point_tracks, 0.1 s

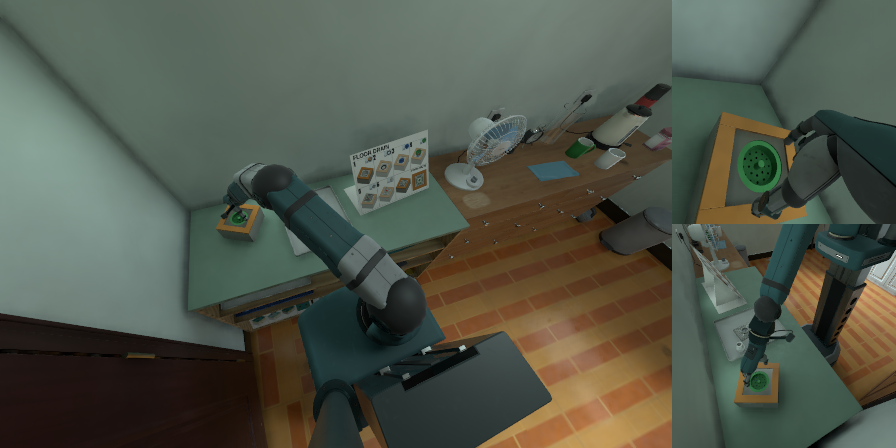R -429 -53 982, 0 54 84, -74 -57 36, 57, tips 15 -3 124, 15 94 125, 7 44 74. Base. Camera 1728, 0 -53 -85
0: (226.0, 193.1, 0.881)
1: (242.3, 215.8, 0.968)
2: (232.1, 206.2, 0.996)
3: (0.015, -0.003, 0.124)
4: (0.015, 0.094, 0.125)
5: (0.007, 0.044, 0.074)
base: (0.000, 0.000, 0.000)

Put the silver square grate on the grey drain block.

0: (237.8, 190.9, 0.888)
1: (250.8, 213.3, 0.976)
2: (243.4, 205.1, 0.999)
3: (0.015, 0.008, 0.116)
4: (0.015, 0.080, 0.110)
